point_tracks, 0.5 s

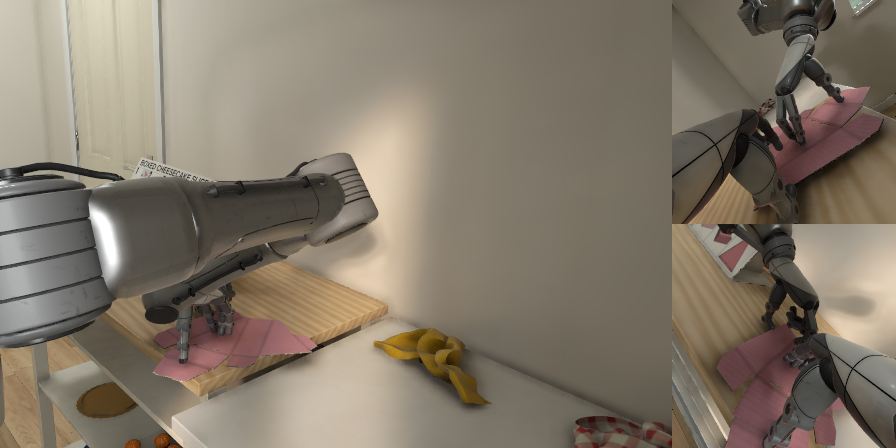R -269 230 1028, -5 96 28, 36 -25 90, 104, tips 9 -10 133, 25 112 135, 6 111 136, -11 113 131. L -263 199 1136, 24 97 3, -75 17 64, 35, tips 14 -13 122, 17 -82 124, 7 -47 80, -11 -43 72. Base. Camera 527, 6 -96 -27
0: (197.2, 283.5, 0.994)
1: (178.9, 354.7, 0.972)
2: (216.5, 326.5, 1.084)
3: (0.009, -0.010, 0.133)
4: (0.025, 0.112, 0.135)
5: (0.006, 0.111, 0.136)
6: (-0.011, 0.113, 0.131)
10: (200.5, 260.9, 1.131)
11: (206.8, 314.8, 1.153)
12: (222.1, 313.4, 1.118)
13: (0.014, -0.013, 0.122)
14: (0.017, -0.082, 0.124)
15: (0.007, -0.047, 0.080)
16: (-0.011, -0.043, 0.072)
base: (0.000, 0.000, 0.000)

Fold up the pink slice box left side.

0: (199.0, 287.4, 0.999)
1: (179.1, 358.3, 0.973)
2: (216.5, 331.9, 1.085)
3: (0.008, -0.010, 0.133)
5: (0.008, 0.117, 0.136)
10: (201.0, 253.3, 1.128)
11: (213.7, 307.7, 1.135)
12: (223.9, 304.4, 1.110)
13: (0.016, -0.025, 0.122)
